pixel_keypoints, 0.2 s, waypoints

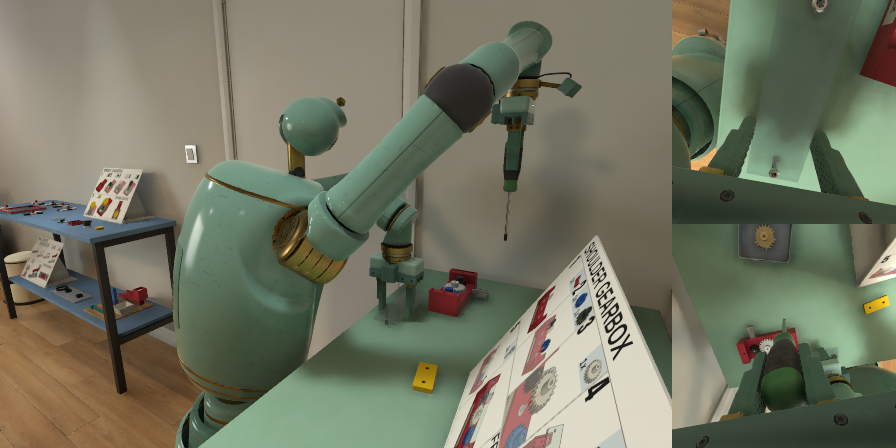R 349 -119 732, 2 98 22, -54 19 -82, 29. L 135 191 848, 2 97 22, 83 11 -54, 55. Base. Camera 399, -2 -98 -22

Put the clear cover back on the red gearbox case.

R681312500676407495673408505 L560518489572599492546590486 B500500500
